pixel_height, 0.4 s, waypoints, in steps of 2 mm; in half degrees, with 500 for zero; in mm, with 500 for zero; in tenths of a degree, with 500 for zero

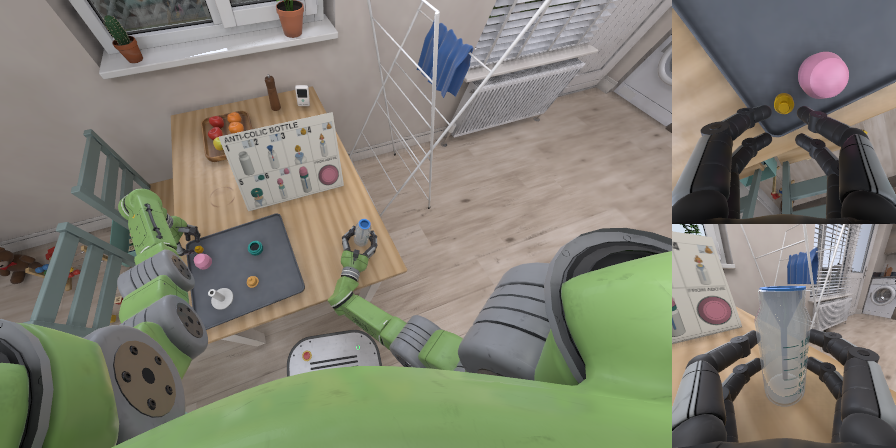R 97 801 408, 30 6 95, 95 0 -30, 50, tips 18 -33 146, 18 33 146, -18 32 146, -18 -33 146. L -530 811 369, 0 100 0, -16 0 -99, 28, tips 18 22 147, 18 -22 147, -18 -22 147, -18 22 147. Base. Camera 1614, 0 87 49, 100 0 0

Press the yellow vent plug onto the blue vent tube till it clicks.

R361233406500500500486t500510498i500485497m500485497r500515497 L191246393500500500492t500495500i500505500m500505500r500495500 B500500500
